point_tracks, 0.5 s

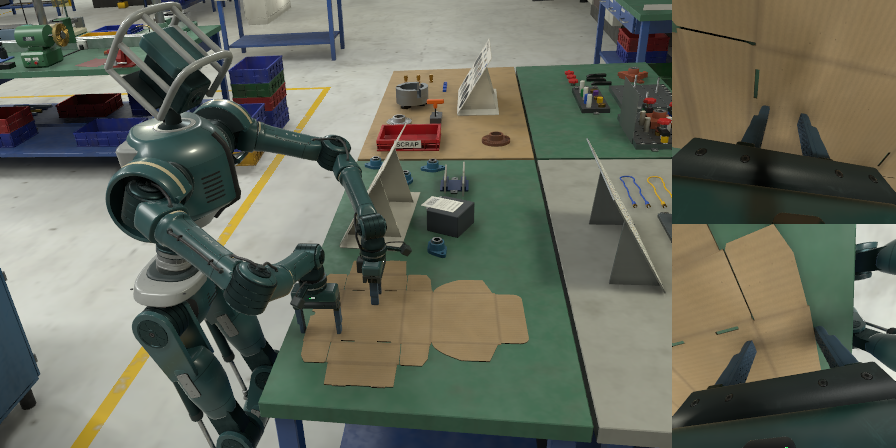R -38 261 1615, 13 88 45, -97 2 24, 83. L 108 191 1725, 8 88 46, -19 47 -86, 41. Base. Camera 986, -8 -88 -46
0: (313.1, 286.7, 1.561)
1: (339.9, 327.1, 1.602)
2: (300.4, 326.5, 1.627)
10: (372.8, 255.7, 1.670)
11: (373.7, 300.6, 1.699)
12: (376.9, 287.9, 1.752)
base: (0.000, 0.000, 0.000)

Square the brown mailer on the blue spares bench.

0: (313.7, 286.8, 1.561)
1: (338.9, 327.2, 1.603)
2: (302.5, 326.7, 1.626)
10: (372.6, 256.9, 1.673)
11: (373.3, 301.6, 1.702)
12: (376.5, 289.0, 1.754)
